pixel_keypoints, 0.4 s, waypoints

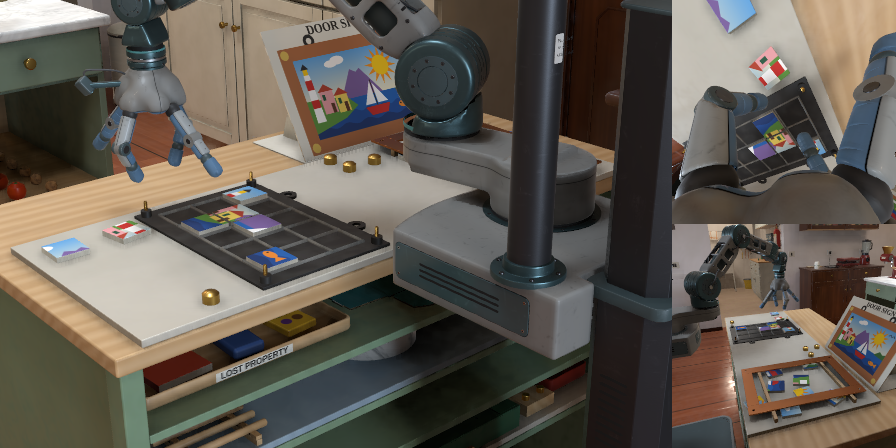R -283 -94 1742, 2 92 38, 57 -33 75, 64, tips 0 -42 156, 123 0 139, 0 41 156, -123 0 139. Base. Camera 1493, -2 -92 -38

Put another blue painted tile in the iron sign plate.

R302328498302452492313423503t500498501i502500498m500502501r499500499 B500500500
